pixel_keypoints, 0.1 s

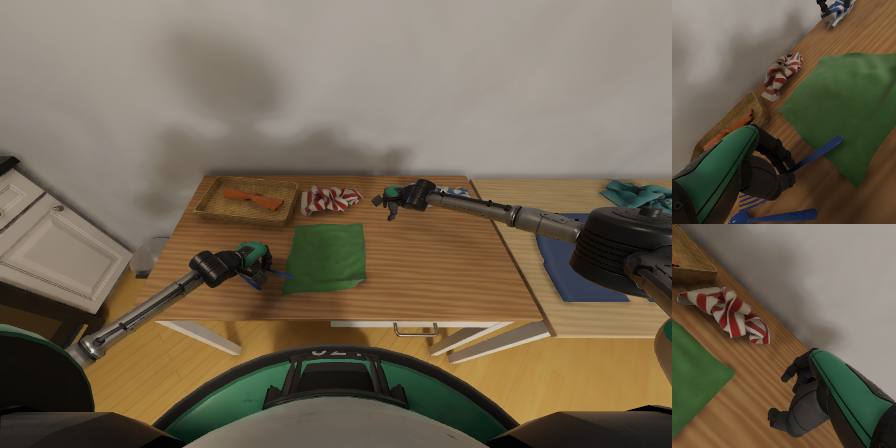R 177 -44 768, -1 56 83, -14 -82 56, 26, tips 15 18 124, 15 75 126, 7 44 74, -10 40 66, -22 39 60. L -220 132 689, 2 59 81, -29 78 -56, 2, tips 15 -35 125, 24 -53 125, 5 -52 126, -10 -43 56, -22 -42 51. Base. Head 0 52. Camera 1502, 0 -62 -79

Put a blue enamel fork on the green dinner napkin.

R558443501552485504549474497t500500500i500500499m500500499r500500500l500500499 L430529510439561512441556505t501484495i499506497m500507496r500501500l500500500 E500500
